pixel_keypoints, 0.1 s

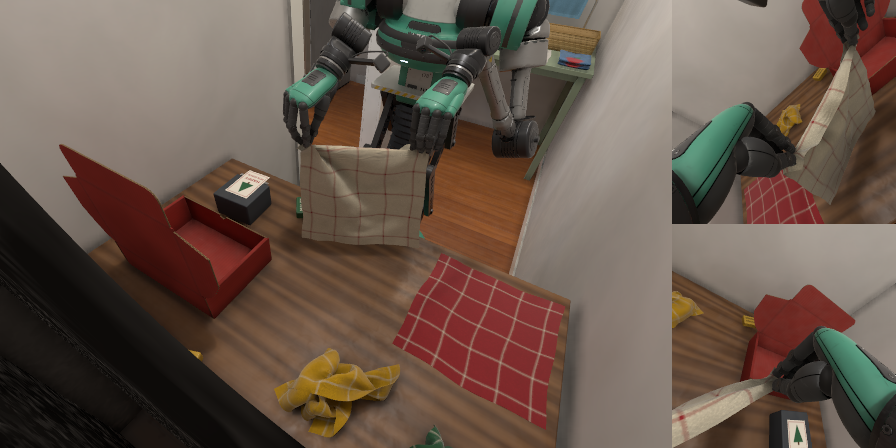R -63 -176 700, -16 79 59, -68 34 -64, 0, tips 14 37 126, 21 50 126, 3 50 126, -13 47 122, -28 49 109. L 171 -167 701, -15 80 59, 63 -38 68, 0, tips 15 -38 126, 21 -51 126, 2 -49 126, -13 -47 122, -28 -49 109. Base. Camera 694, 4 -71 -70

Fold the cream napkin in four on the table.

R471280518471366520464369521t502517495i499493497m501495497r500500500l500500500 L593288517579373520574376522t504461480i498521490m502510494l500500500 B500500500
